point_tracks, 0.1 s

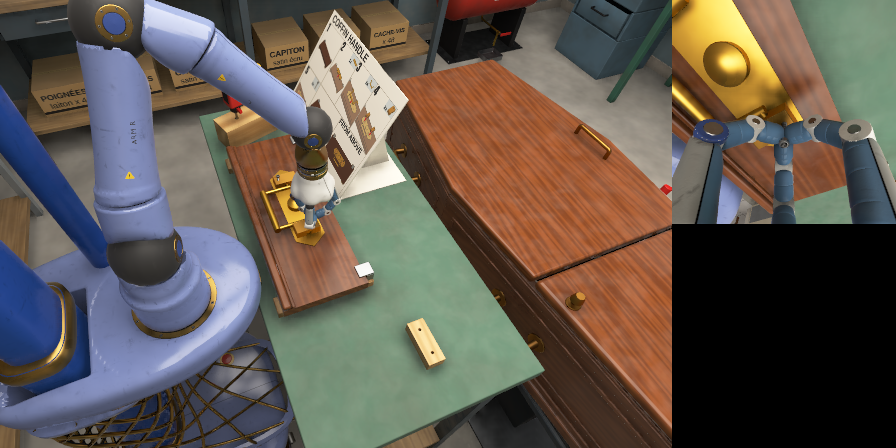R -49 -13 932, -2 61 79, 79 50 -36, 0, tips 0 -9 132, 8 4 132, -6 3 132. Base. Camera 809, 2 -61 -79
0: (311.8, 179.6, 0.837)
1: (309.3, 214.9, 0.936)
2: (316.3, 219.4, 0.928)
3: (0.000, -0.009, 0.132)
4: (0.008, 0.004, 0.132)
5: (-0.006, 0.003, 0.132)
base: (0.000, 0.000, 0.000)

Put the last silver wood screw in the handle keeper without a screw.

0: (311.8, 180.1, 0.838)
1: (309.3, 215.3, 0.937)
2: (316.3, 219.8, 0.930)
3: (0.000, -0.007, 0.131)
4: (0.005, 0.003, 0.130)
5: (-0.004, 0.002, 0.130)
